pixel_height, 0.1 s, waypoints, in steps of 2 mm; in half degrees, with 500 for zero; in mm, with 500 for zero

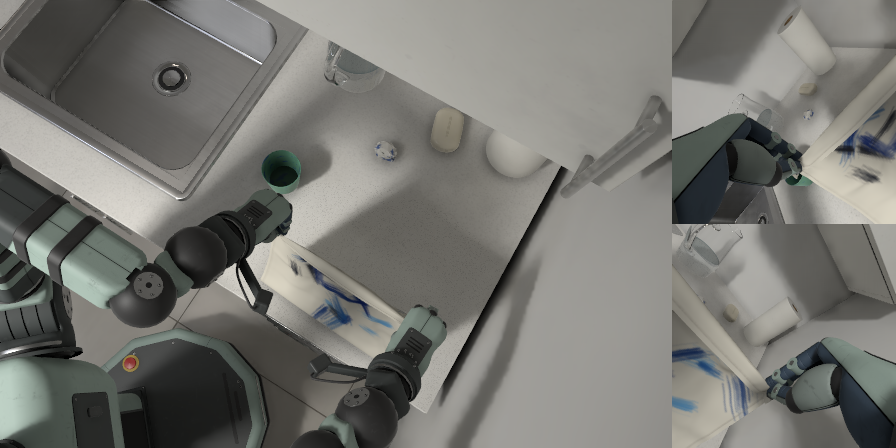R 114 818 72, 22 96 19, 54 -28 79, 0, tips 11 34 104, 20 39 104, 6 42 105, -8 36 47. L -83 817 209, 5 100 3, -58 6 -81, 0, tips 12 -34 105, 20 -40 105, 5 -43 104, -8 -37 47. Camera 1963, 0 97 26, 100 0 0

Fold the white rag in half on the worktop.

R429303555504500495501t506530483i494487492m498486491r500500500 L295212555504500491500t505468483i494514492m498513492r500500500
